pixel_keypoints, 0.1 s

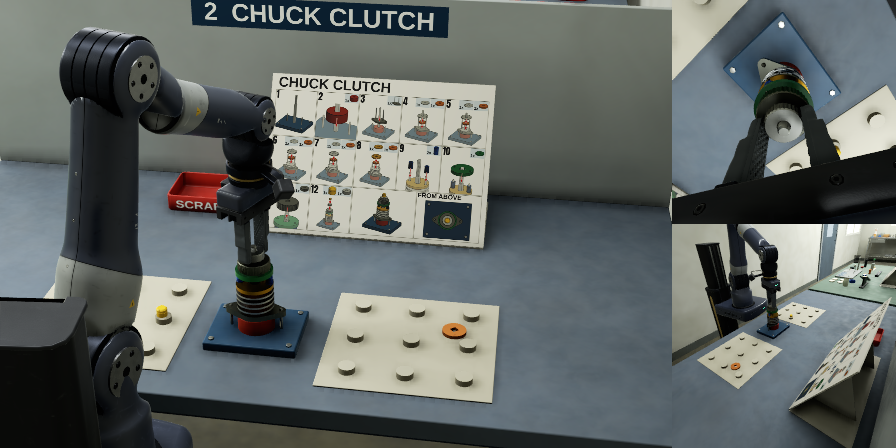R -129 40 1745, 0 88 47, -54 40 -74, 33. Base. Camera 1012, 0 -88 -47

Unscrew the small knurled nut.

R414433500421527498411545501 B500500500
